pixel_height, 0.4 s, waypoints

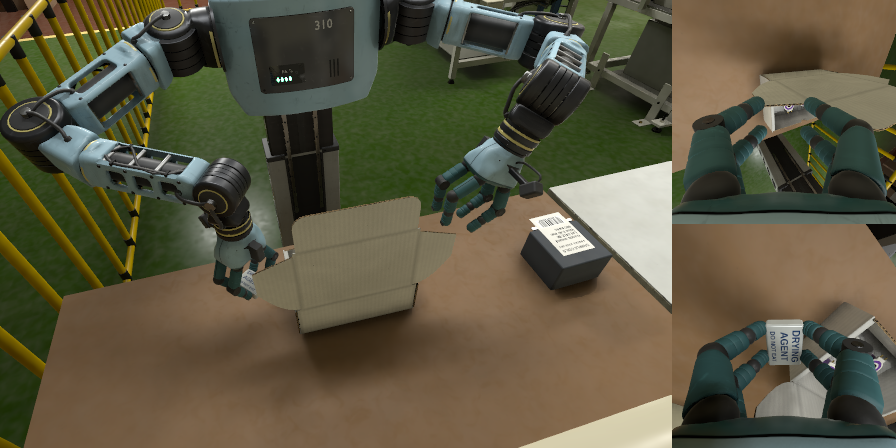R -178 582 445, 0 100 -1, 59 1 80, 33, tips 19 -24 130, 19 25 131, -19 25 131, -19 -24 131. L 184 449 470, -45 88 -13, -86 -47 -20, 40, tips 18 28 131, 19 -28 131, -19 -28 131, -19 28 131. Base. Camera 696, -2 70 71, 100 3 0

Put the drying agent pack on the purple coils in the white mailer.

R316261116501427500485t500520493i500467485m500467485r500532486 L456214246500500500501t500500500i500500500m500500500r500500500 B500500500
